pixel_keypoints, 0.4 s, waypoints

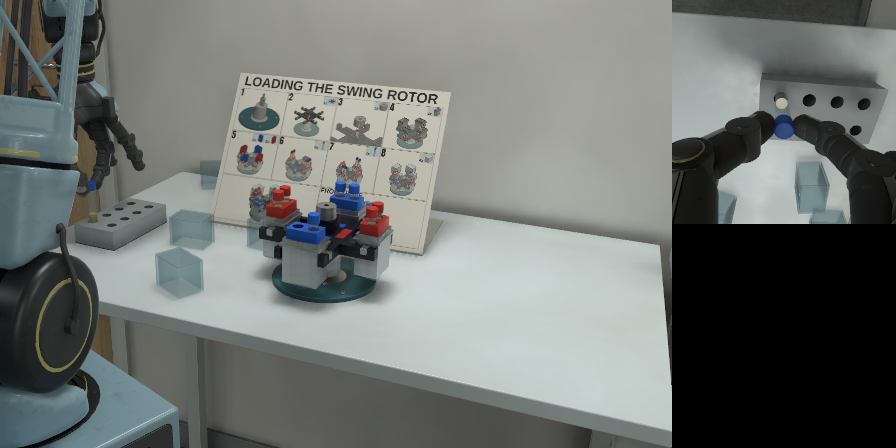R -429 -77 1284, -2 91 40, 34 -37 86, 13, tips 0 -19 176, 30 106 171, 0 17 177, -30 106 171. Base. Camera 514, 3 -93 -36

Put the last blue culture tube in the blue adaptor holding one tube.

R244304490248409495256403486t500506498i500492505m500490497r500492505 B500500500
